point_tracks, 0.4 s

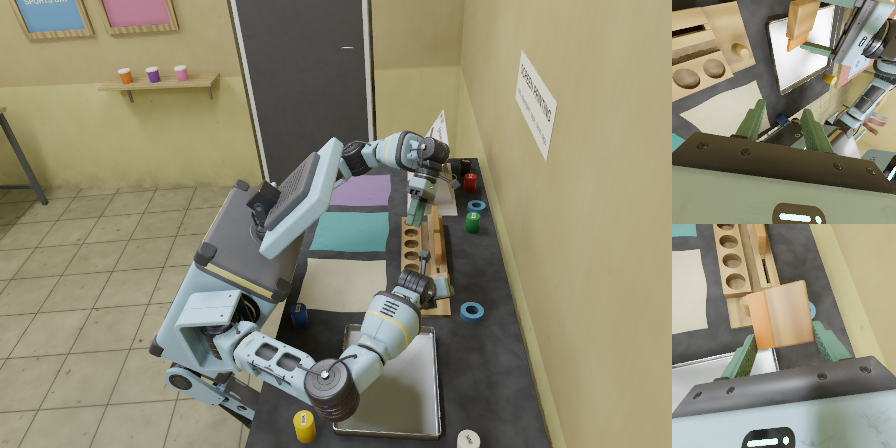R 269 190 1314, 42 21 88, 90 -23 -37, 75. L 223 -6 1392, -26 96 4, -47 -9 -88, 50. Base. Camera 1112, -9 -81 -58
0: (423.3, 289.1, 1.208)
1: (417.7, 296.3, 1.331)
2: (452.1, 290.1, 1.296)
10: (424.0, 180.3, 1.386)
11: (408.5, 219.7, 1.361)
12: (416.7, 221.9, 1.422)
base: (0.000, 0.000, 0.000)

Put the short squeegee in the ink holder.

0: (420.8, 289.9, 1.206)
1: (415.9, 296.0, 1.328)
2: (444.2, 282.8, 1.304)
10: (424.4, 182.8, 1.379)
11: (408.9, 222.5, 1.354)
12: (417.1, 224.6, 1.415)
